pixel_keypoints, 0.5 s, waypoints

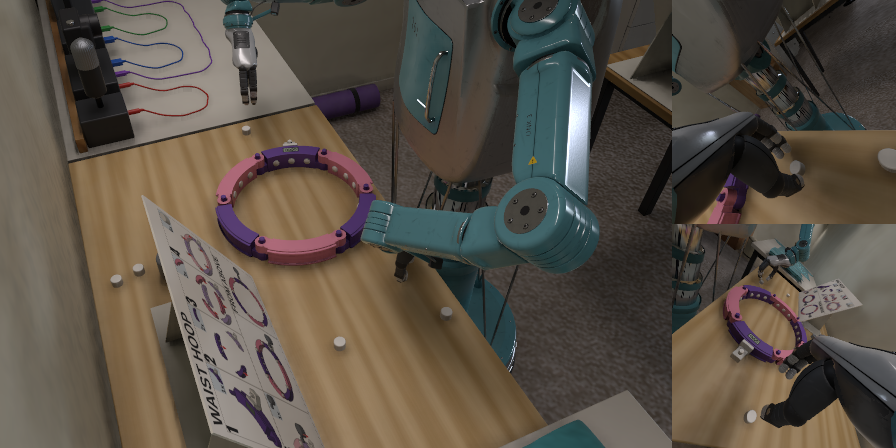R -195 -306 1405, 0 71 71, 10 70 -70, 53, tips 15 13 125, 21 80 125, 4 81 126. L 128 78 1146, 0 71 70, -34 66 -67, 37, tips 16 -21 125, 21 -72 126, 4 -73 126. Base. Camera 897, 0 -71 -70

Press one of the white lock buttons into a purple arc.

R409229500414289498414312502t500500500i500500500m500500500 L571504514563586515570557511t500499500i500501500m500502499 B500500500
